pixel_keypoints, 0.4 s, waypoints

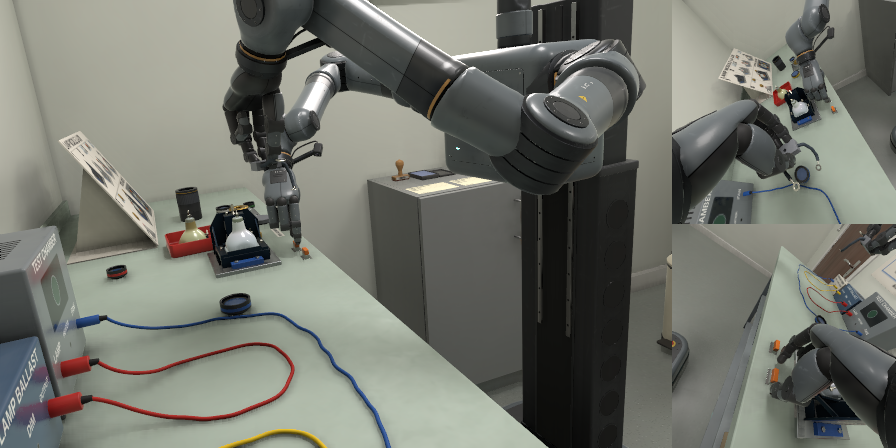R -87 20 1047, 11 96 26, 4 26 -96, 18, tips 17 23 124, 26 70 125, 6 44 75, -13 40 67. L -102 -97 749, 10 96 26, 57 16 -81, 15, tips 17 -31 123, 25 -62 125, 6 -62 124, -14 -43 56. Base. Camera 322, -10 -96 -26

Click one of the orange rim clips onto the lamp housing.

R450436504458517506457526501t500500500i500500500m500500500r500500500 L418272500433400508427398493t503481494i500511496m499507497r500500500 B500500500
